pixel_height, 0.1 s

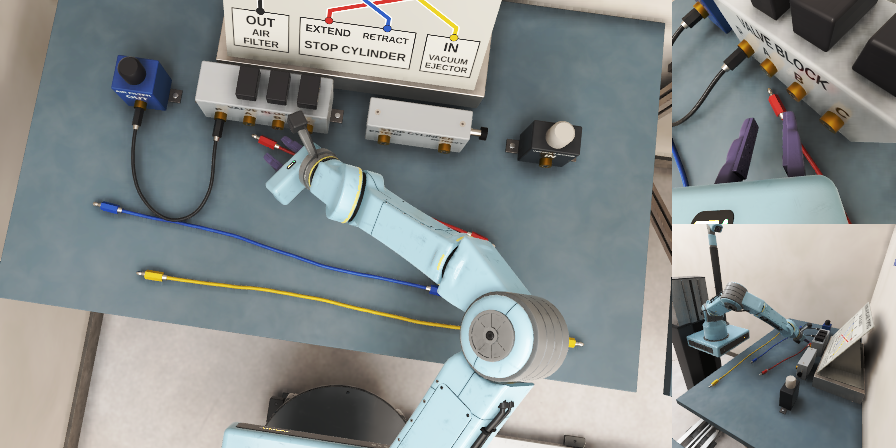R -86 1055 286, -58 59 56, 70 1 71, 30. Camera 1105, 0 99 14, 100 0 0

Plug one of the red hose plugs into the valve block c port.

R284143036
